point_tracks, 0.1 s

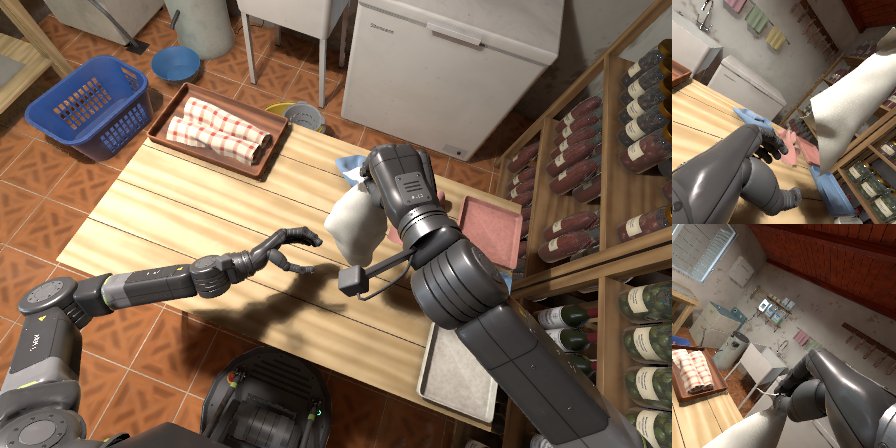R 48 -75 483, -22 -20 95, -16 -96 -24, 0, tips 14 36 125, 20 49 125, 4 49 126, -13 47 122, -28 49 110. L -53 71 734, 93 31 18, -23 91 -35, 50, tips 15 -14 124, 21 -79 125, 4 -79 125, -13 -80 122, -27 -82 109. Base. Camera 858, 9 -38 -92
0: (400.4, 178.6, 0.369)
1: (368.0, 179.5, 0.485)
2: (366.2, 166.2, 0.481)
3: (0.014, 0.036, 0.125)
4: (0.020, 0.049, 0.125)
5: (0.004, 0.049, 0.126)
6: (-0.013, 0.047, 0.122)
7: (-0.028, 0.049, 0.110)
10: (260.4, 238.3, 0.713)
11: (307.7, 268.7, 0.722)
12: (315.6, 239.8, 0.747)
13: (0.015, -0.014, 0.124)
14: (0.021, -0.079, 0.125)
15: (0.004, -0.079, 0.125)
16: (-0.013, -0.080, 0.122)
17: (-0.027, -0.082, 0.109)
base: (0.000, 0.000, 0.000)

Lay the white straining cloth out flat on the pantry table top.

0: (400.6, 178.8, 0.368)
1: (368.2, 179.6, 0.485)
2: (366.4, 166.3, 0.480)
3: (0.018, 0.062, 0.115)
4: (0.020, 0.035, 0.119)
5: (0.005, 0.041, 0.122)
10: (267.6, 245.7, 0.731)
11: (315.9, 272.0, 0.725)
12: (322.2, 243.1, 0.751)
13: (0.015, -0.015, 0.124)
14: (0.021, -0.080, 0.125)
17: (-0.028, -0.082, 0.109)
